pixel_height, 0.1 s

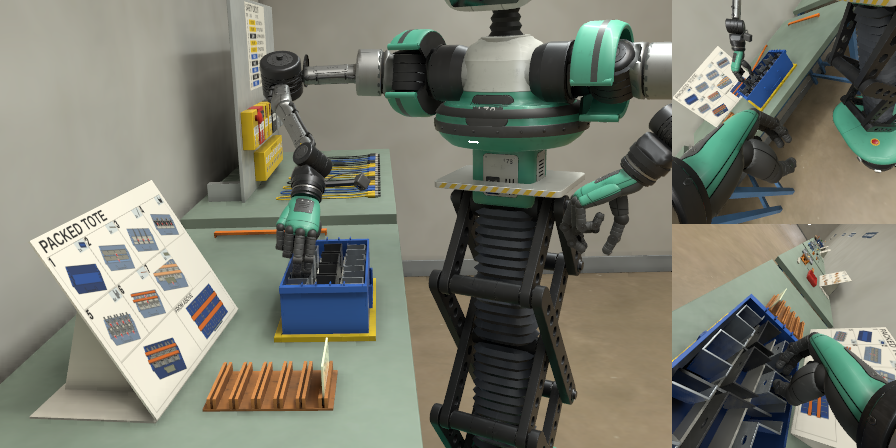R -78 410 1245, -16 98 -8, -6 -9 -99, 14, tips 15 32 124, 23 62 125, 6 59 125, -10 41 61, -21 40 55. L 407 337 1101, -1 100 4, 88 3 -48, 23, tips 15 -28 124, 24 -66 125, 6 -66 125, -10 -40 66, -21 -39 59. Base. Camera 507, -1 25 97, 100 4 0

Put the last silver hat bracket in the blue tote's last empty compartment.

R302260115500500500499t500501501i500499500m500500500r500500503l500500502 L594244170t500500500i500500500m500500500r500500499l500500500
